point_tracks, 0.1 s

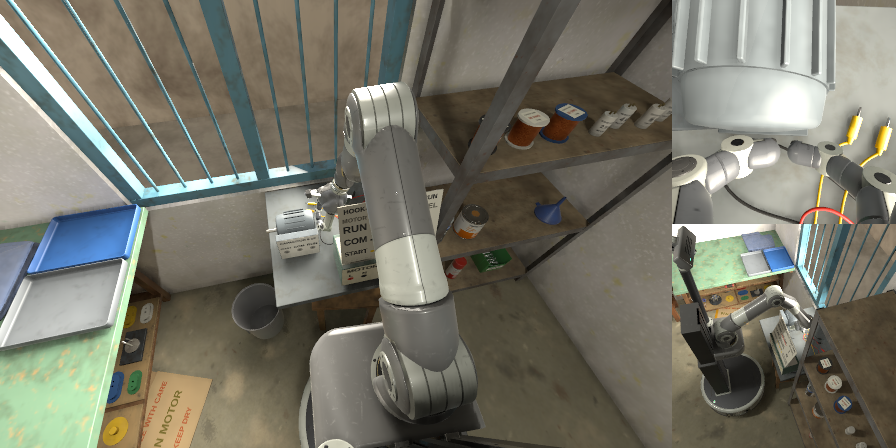R -66 -10 1015, -42 60 69, -20 -80 57, 6, tips 0 -16 158, 30 125 157, 0 13 160, -30 125 157. Base. Camera 869, 0 -58 -81
0: (330.3, 199.2, 0.932)
1: (317.9, 223.0, 1.007)
2: (316.8, 217.5, 1.022)
3: (0.000, -0.016, 0.158)
4: (0.030, 0.125, 0.157)
5: (0.000, 0.013, 0.160)
6: (-0.030, 0.125, 0.157)
base: (0.000, 0.000, 0.000)

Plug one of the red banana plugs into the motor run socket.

0: (328.3, 199.5, 0.931)
1: (316.0, 223.3, 1.006)
2: (315.0, 217.8, 1.021)
4: (0.030, 0.124, 0.157)
5: (0.000, 0.014, 0.160)
6: (-0.030, 0.124, 0.157)
